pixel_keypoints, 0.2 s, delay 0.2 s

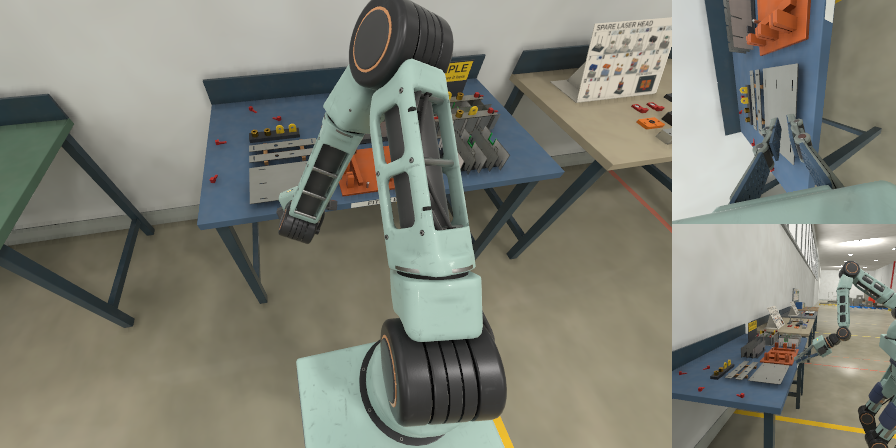R -113 -85 843, -13 -31 94, 37 87 33, 14. Base. Camera 729, 0 -59 -81

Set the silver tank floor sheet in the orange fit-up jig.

R444482548443446525444460532 B500500500
